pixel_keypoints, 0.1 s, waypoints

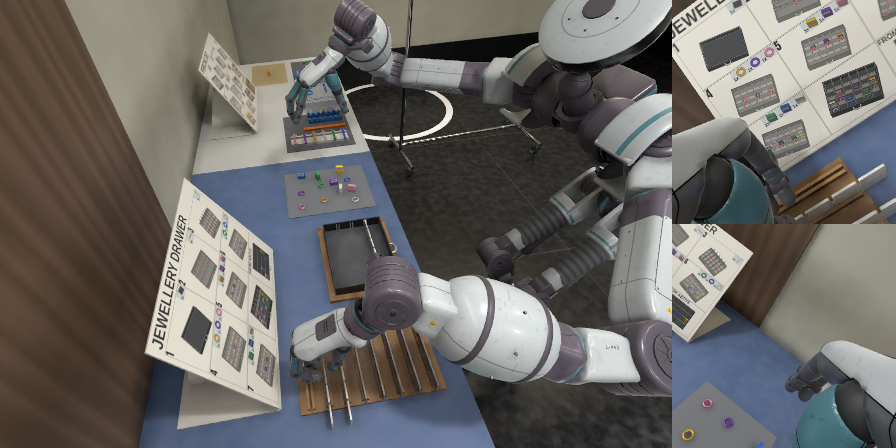R -45 -313 1093, 5 73 68, -96 23 -17, 119, tips 21 -14 152, 30 130 154, 6 130 155. L -23 266 730, 5 73 68, 99 -15 8, 11, tips 21 -42 153, 30 -73 154, 6 -74 154. Base. Camera 742, -5 -73 -68

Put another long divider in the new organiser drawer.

R480269500t500500500i500500500 L482662508494712507481715508t500501500i500501500m500500500 B501500500
